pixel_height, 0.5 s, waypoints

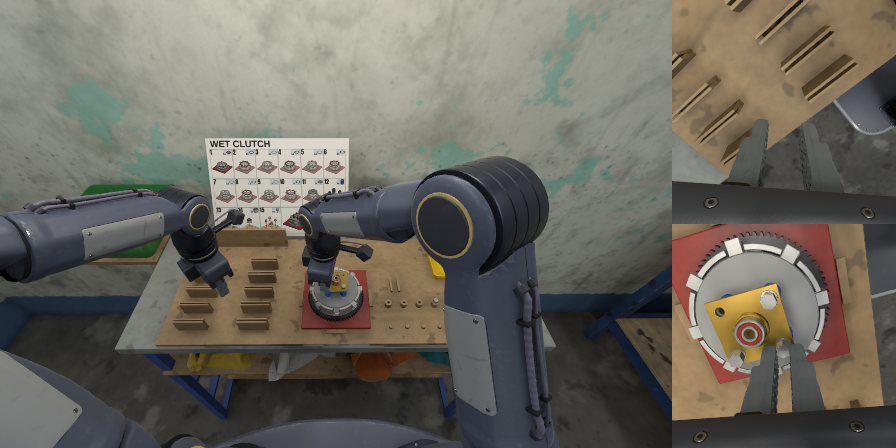R -25 610 395, 0 100 0, -17 0 -98, 9. L -251 559 356, 0 100 0, 71 0 -70, 24. Base. Camera 723, 0 72 70, 100 0 0

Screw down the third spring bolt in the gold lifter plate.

R324284114501436500515 L218285164500500500500 B500500500
